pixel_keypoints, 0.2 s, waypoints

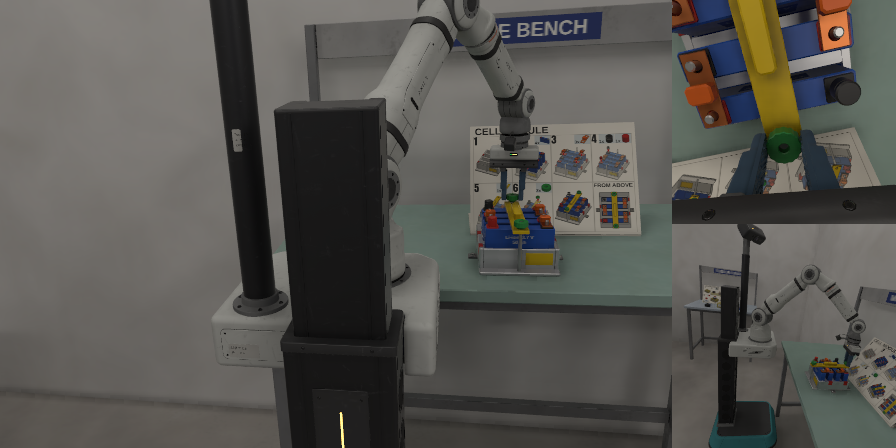R 436 -72 1450, 5 95 31, -95 -5 31, 29. Base. Camera 532, -6 -95 -31

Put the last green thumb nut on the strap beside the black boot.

R676385501687458495661455506 B500500500
